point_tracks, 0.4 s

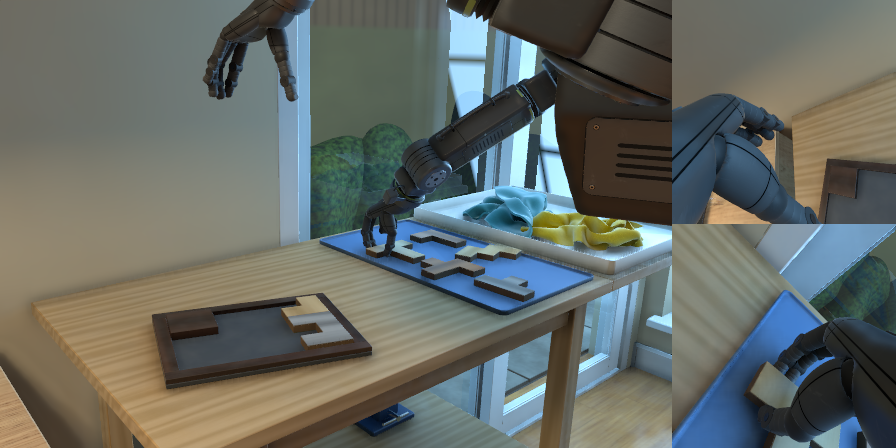R 84 47 1221, -1 96 28, -63 -22 74, 26, tips 13 21 104, 20 60 105, 6 60 105, -8 34 53, -18 33 48. L -98 -165 799, -1 96 27, 88 13 -45, 81, tips 13 10 103, 18 -89 104, 3 -90 105, -11 -90 102, -24 -88 86. Base. Camera 1204, 1 -96 -27
0: (380.6, 186.2, 1.188)
1: (387.4, 250.7, 1.204)
2: (370.9, 244.7, 1.238)
3: (0.013, 0.021, 0.104)
4: (0.020, 0.060, 0.105)
5: (0.006, 0.060, 0.105)
6: (-0.008, 0.034, 0.053)
7: (-0.018, 0.033, 0.048)
10: (254.0, -11.6, 0.766)
11: (290.8, 92.2, 0.776)
12: (224.1, 88.9, 0.822)
13: (0.013, 0.010, 0.103)
14: (0.018, -0.089, 0.104)
15: (0.003, -0.090, 0.105)
16: (-0.011, -0.090, 0.102)
17: (-0.024, -0.088, 0.086)
base: (0.000, 0.000, 0.000)

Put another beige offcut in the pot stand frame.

0: (377.7, 172.3, 1.170)
1: (381.8, 237.0, 1.191)
2: (370.8, 233.1, 1.215)
3: (0.015, 0.041, 0.098)
4: (0.019, 0.050, 0.102)
5: (0.005, 0.050, 0.101)
6: (-0.008, 0.034, 0.050)
7: (-0.017, 0.033, 0.045)
10: (254.0, -11.6, 0.766)
11: (290.8, 92.2, 0.776)
12: (224.1, 88.9, 0.821)
